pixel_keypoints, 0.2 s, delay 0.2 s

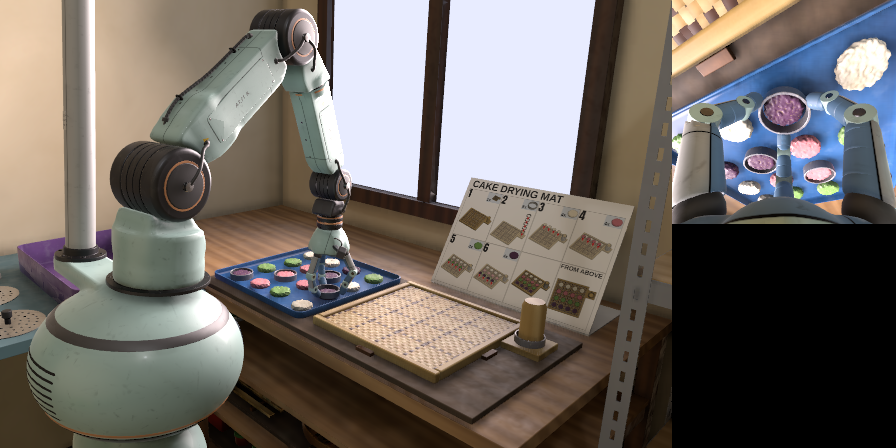R -19 151 1376, -3 97 26, -98 -8 18, 54, tips 0 -35 147, 30 18 146, -30 17 147. Base. Camera 1349, 2 -96 -26

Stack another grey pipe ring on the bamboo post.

R492500493503574494479571492t500509497i489493496m511494496
